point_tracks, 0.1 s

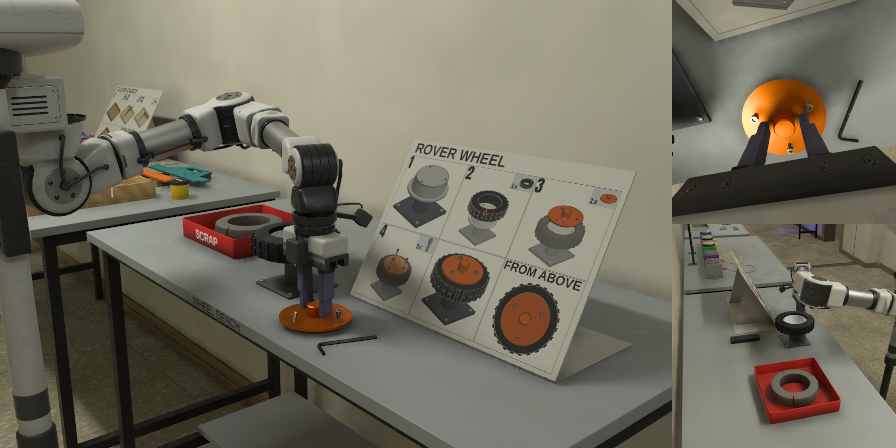R -32 128 1124, 1 97 25, 62 19 -76, 41. Base. Camera 438, 0 -97 -25
0: (313.6, 230.6, 1.094)
1: (303.9, 298.1, 1.147)
2: (326.6, 308.6, 1.101)
base: (0.000, 0.000, 0.000)

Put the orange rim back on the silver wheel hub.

0: (313.6, 231.9, 1.094)
1: (303.9, 299.3, 1.147)
2: (326.6, 309.8, 1.101)
